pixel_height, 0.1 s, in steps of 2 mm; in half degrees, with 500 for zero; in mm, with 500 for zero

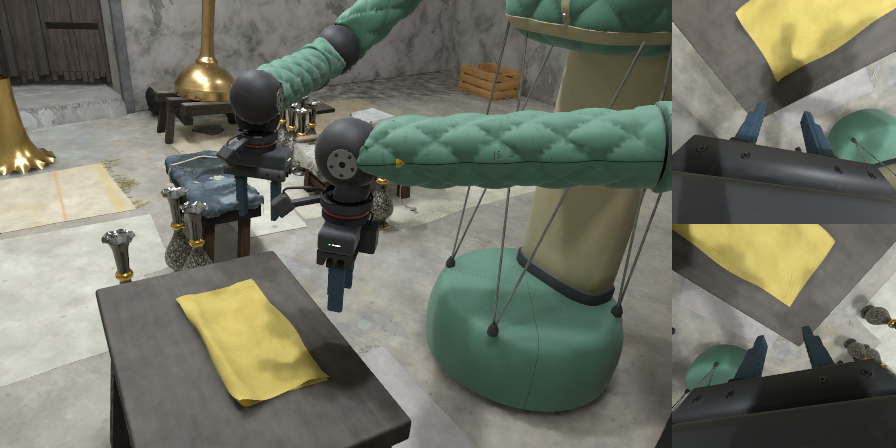R -119 439 869, 0 100 0, -97 0 24, 50. L 28 440 627, 0 100 0, 24 0 97, 50. Camera 1055, 2 47 88, 100 -5 0

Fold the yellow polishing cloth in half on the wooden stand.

done
